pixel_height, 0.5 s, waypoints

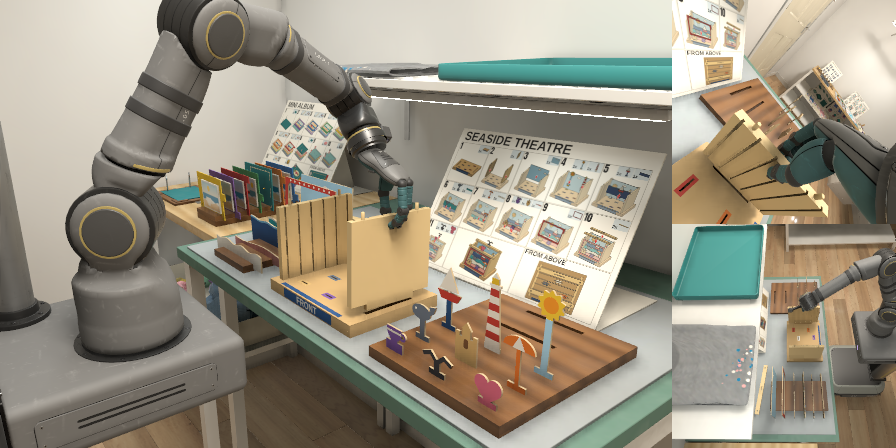R 84 270 897, -4 100 -3, 60 0 -80, 7, tips 13 28 105, 18 48 105, 4 48 105. Base. Camera 445, -1 29 96, 100 2 0

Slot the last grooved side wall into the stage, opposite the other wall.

R391221172500500500493t499513496i500494498m501493497 B500500500
